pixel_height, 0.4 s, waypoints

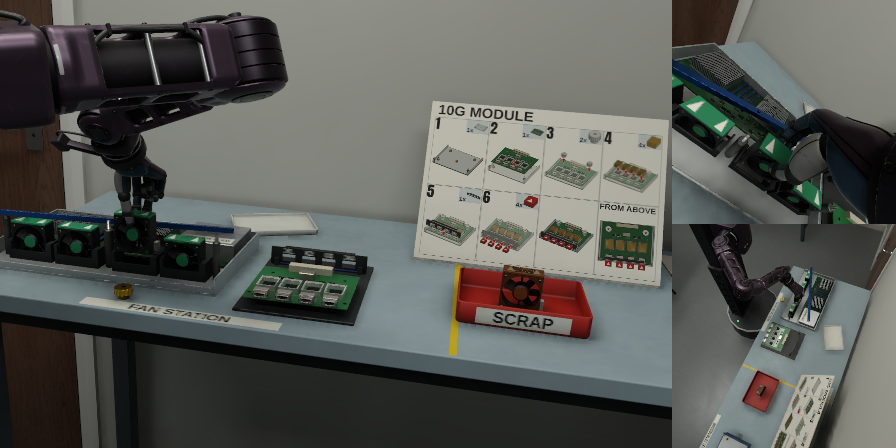R -299 351 1058, 0 100 1, 20 0 98, 20, tips 12 23 104, 20 55 105, 5 56 105, -8 35 48, -18 34 43. Base. Camera 447, 2 31 95, 100 -5 0

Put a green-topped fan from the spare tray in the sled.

R135228074500500500485t502519494i499491497m499490496r500500500l500500500 B500500500
